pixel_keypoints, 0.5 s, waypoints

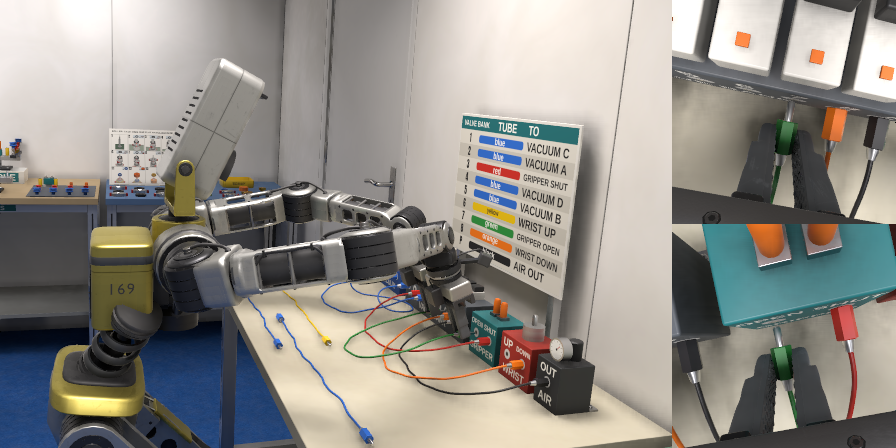R 255 216 1395, 30 91 29, 31 20 -93, 15. L 215 188 1524, 29 91 29, 29 21 -93, 15. Base. Camera 521, 6 -98 -19

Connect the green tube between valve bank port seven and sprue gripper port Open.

R615578503626652500632658507 L586553502602626505596621499 B500500500
